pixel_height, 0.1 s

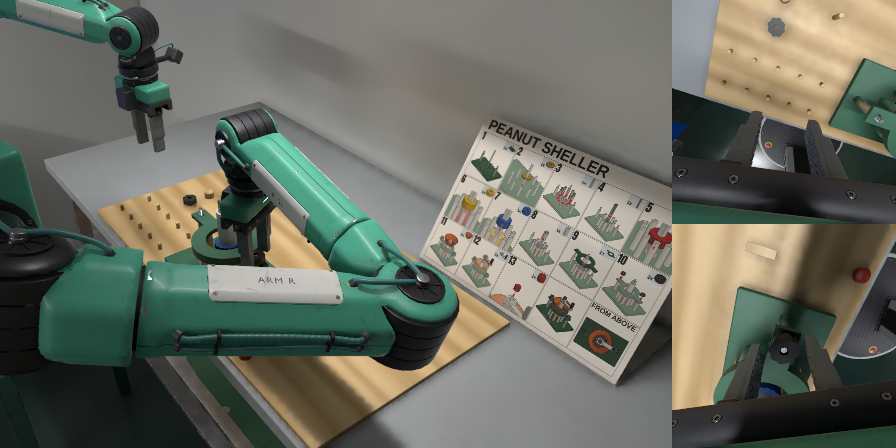R -125 599 838, 0 100 1, -41 1 -91, 42. L -349 522 1095, 0 100 0, 75 0 -67, 44. Camera 723, 1 54 84, 100 -1 0

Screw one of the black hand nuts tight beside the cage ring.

R254251125500500500496 L150140201500500500500
